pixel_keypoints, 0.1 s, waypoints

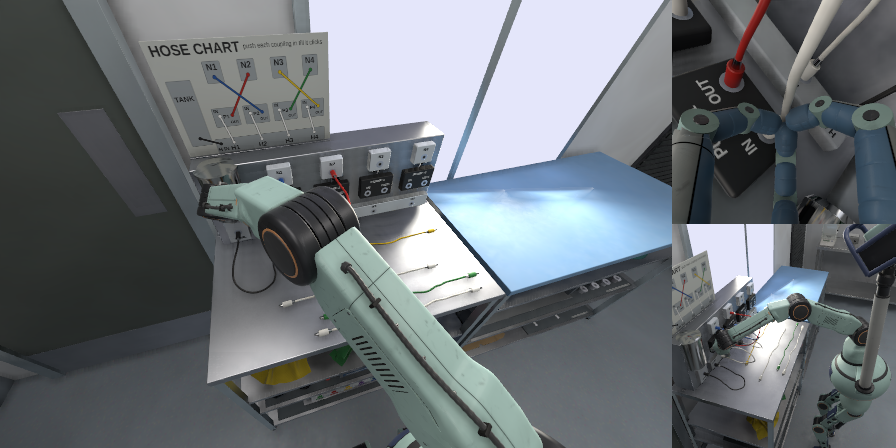R -190 -24 815, 32 10 94, -81 54 22, 2, tips 0 -11 133, 14 2 131, 1 2 129. Base. Head -15 45. Camera 696, 0 -71 -70

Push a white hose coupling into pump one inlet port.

R419477516443484515439487512t500507495i489500497m503497497 B500500500 E499500
